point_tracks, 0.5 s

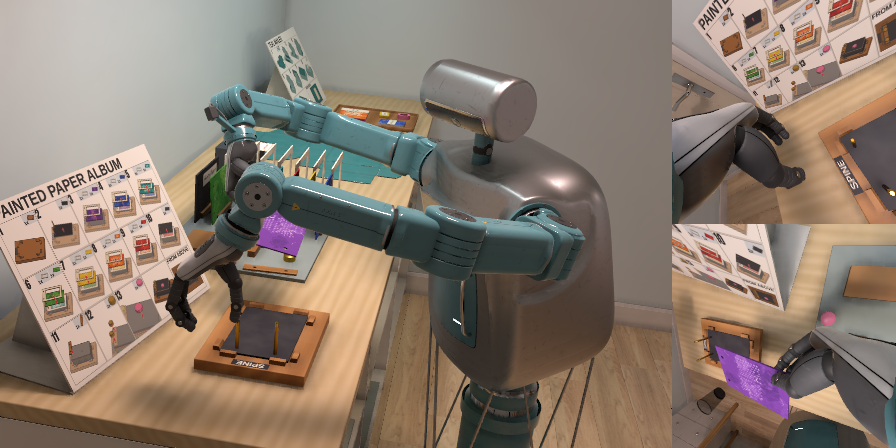R -143 -43 1610, 59 55 -59, -39 83 39, 0, tips 17 41 123, 21 53 123, 3 50 124. L -185 139 1271, 12 93 35, 99 -12 -3, 50, tips 15 -14 124, 21 -79 125, 4 -79 125. Base. Camera 717, 9 -93 -35
0: (227.1, 167.8, 1.680)
1: (261.7, 195.7, 1.606)
2: (257.9, 204.6, 1.614)
3: (0.017, 0.041, 0.123)
4: (0.021, 0.053, 0.123)
5: (0.003, 0.050, 0.124)
10: (197.2, 242.3, 1.229)
11: (234.5, 313.3, 1.270)
12: (188.3, 318.5, 1.272)
13: (0.015, -0.014, 0.124)
14: (0.021, -0.079, 0.125)
15: (0.004, -0.079, 0.125)
base: (0.000, 0.000, 0.000)

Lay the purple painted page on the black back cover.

0: (226.1, 191.9, 1.621)
1: (263.0, 218.5, 1.544)
2: (260.0, 228.0, 1.552)
3: (0.018, 0.070, 0.107)
4: (0.019, 0.036, 0.113)
5: (0.005, 0.041, 0.118)
10: (197.1, 242.5, 1.229)
11: (234.4, 313.4, 1.270)
12: (188.2, 318.6, 1.272)
